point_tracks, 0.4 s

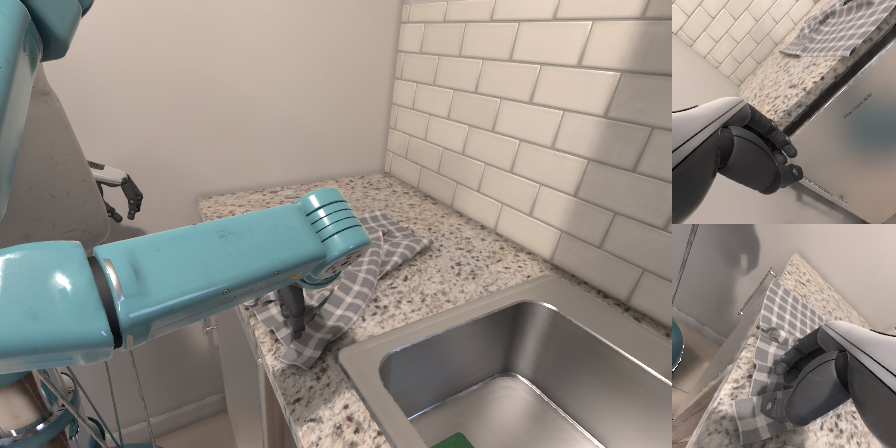R -62 137 521, -4 89 45, -29 -45 85, 31, tips 15 24 124, 21 70 126, 4 70 126. L -470 -20 801, 12 85 52, -90 31 -30, 10, tips 15 -34 124, 21 -59 125, 4 -60 125. Camera 1324, 5 -89 -46
0: (290.7, 246.4, 0.467)
1: (295.3, 330.4, 0.500)
2: (288.5, 306.7, 0.543)
3: (0.015, 0.024, 0.124)
4: (0.021, 0.070, 0.126)
5: (0.004, 0.070, 0.126)
10: (98.4, 163.2, 0.739)
11: (115.7, 215.8, 0.796)
12: (130.3, 211.8, 0.805)
13: (0.015, -0.034, 0.124)
14: (0.021, -0.059, 0.125)
15: (0.004, -0.060, 0.125)

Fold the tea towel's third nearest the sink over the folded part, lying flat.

0: (291.7, 254.4, 0.477)
1: (298.5, 336.7, 0.508)
2: (288.1, 314.1, 0.550)
10: (98.5, 163.1, 0.739)
11: (115.8, 215.7, 0.796)
12: (130.4, 211.7, 0.805)
